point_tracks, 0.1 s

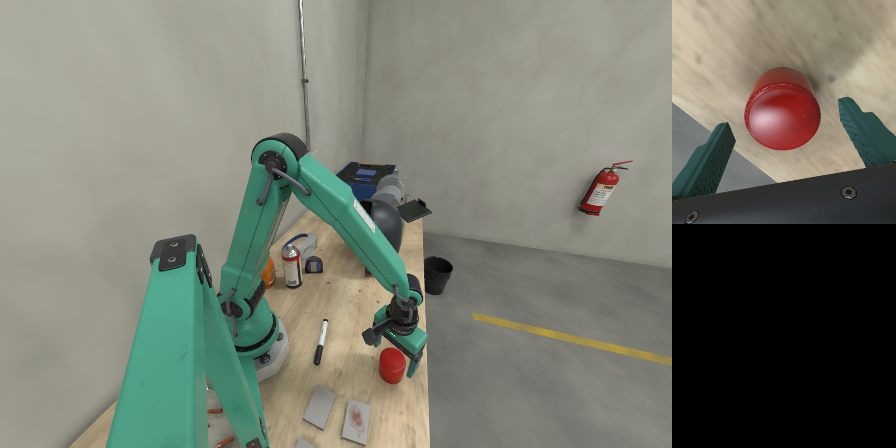R 142 326 554, 0 88 48, -67 -36 65, 88. Camera 614, 0 -88 -48
0: (399.1, 322.6, 0.497)
1: (411.8, 372.1, 0.519)
2: (375.1, 339.7, 0.589)

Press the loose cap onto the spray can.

0: (397.6, 330.5, 0.508)
1: (410.2, 378.7, 0.530)
2: (374.4, 346.1, 0.601)
